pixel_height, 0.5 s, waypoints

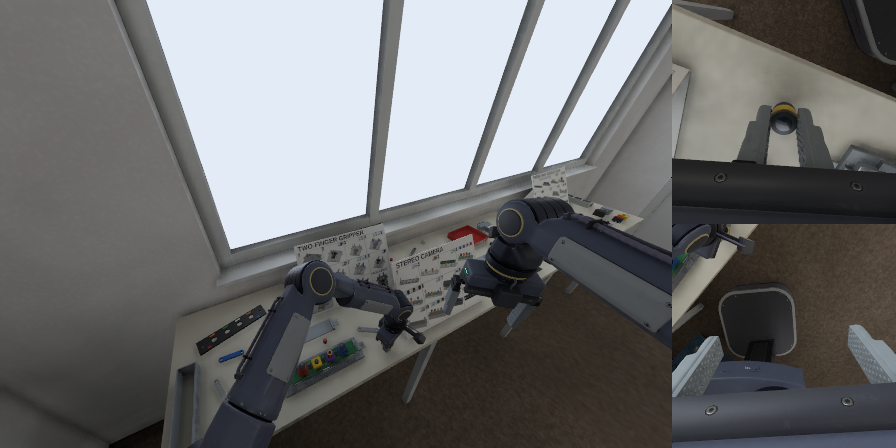R 292 403 279, 0 100 0, 97 0 -24, 110. L 184 795 424, 0 100 0, -73 -1 -68, 21. Base. Camera 831, 0 55 83, 100 0 0

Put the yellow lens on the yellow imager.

R479313428 L389336090500497500479 B500500500
